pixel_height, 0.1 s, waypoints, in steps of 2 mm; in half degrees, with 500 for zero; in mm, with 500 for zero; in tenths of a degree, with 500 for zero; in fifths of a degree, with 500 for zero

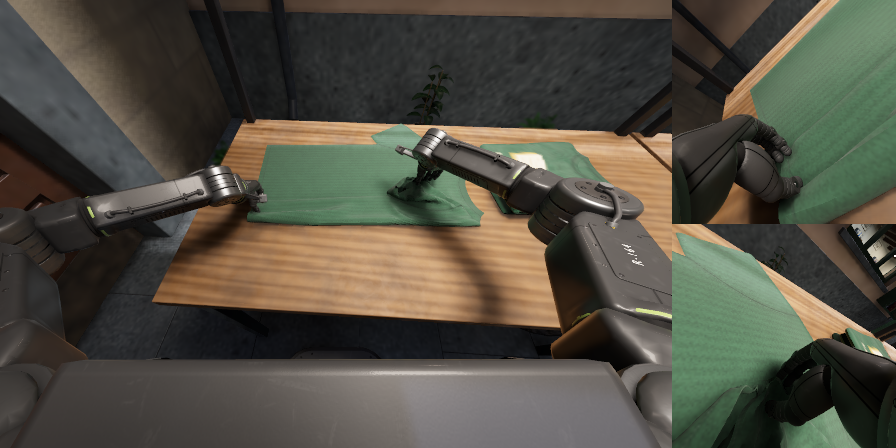R 276 523 526, -2 100 -3, 63 3 77, 26, tips 13 20 104, 18 58 105, 3 59 105, -10 59 102, -23 61 92. L -230 524 419, 0 100 -2, 1 -2 -100, 26, tips 13 -20 104, 18 -59 105, 3 -59 105, -10 -59 102, -23 -61 92. Base. Head 0 56. Camera 1361, 0 83 56, 100 0 0

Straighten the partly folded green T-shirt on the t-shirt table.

R420178419499500500499t500502500i500500500m500499500r500496500l500496500 L258204418500500500498t500497500i500501500m500501500r500504500l500505500 B500500500 E498499
